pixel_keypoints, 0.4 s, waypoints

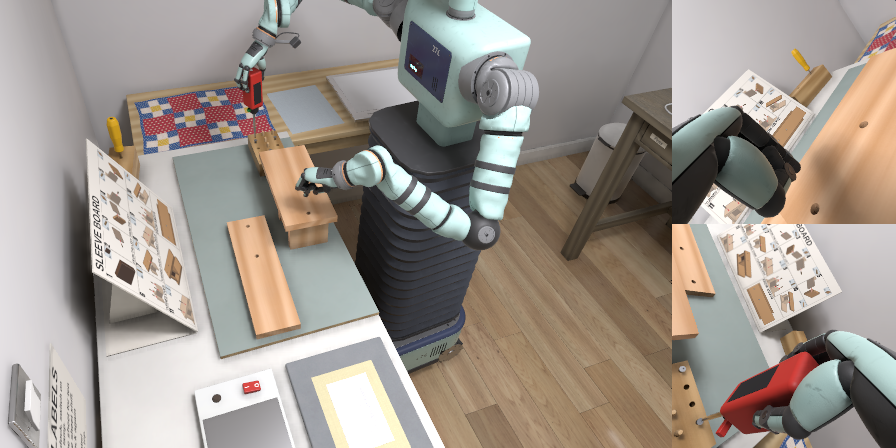R -230 -380 1439, -10 69 72, -69 47 -55, 35, tips 13 13 104, 19 61 105, 3 61 106. L -70 -71 1258, -36 56 75, 92 36 17, 0, tips 18 -37 68, 14 -40 104, 5 -37 62. Base. Camera 1867, 5 -71 -70

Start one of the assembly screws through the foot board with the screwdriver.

R415230499422288496410295502t508550474i498466484m501479491 L487406500t500500500i500501500m500500500 B500500500
